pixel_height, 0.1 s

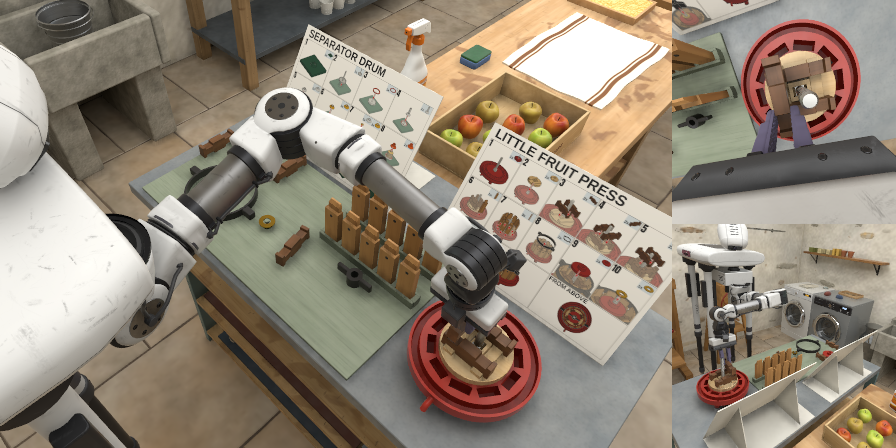R 229 774 459, 16 97 16, 69 1 -73, 19. Base. Camera 931, 1 75 66, 100 -2 0

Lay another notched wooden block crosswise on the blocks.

R462323146500500499481 B500500500
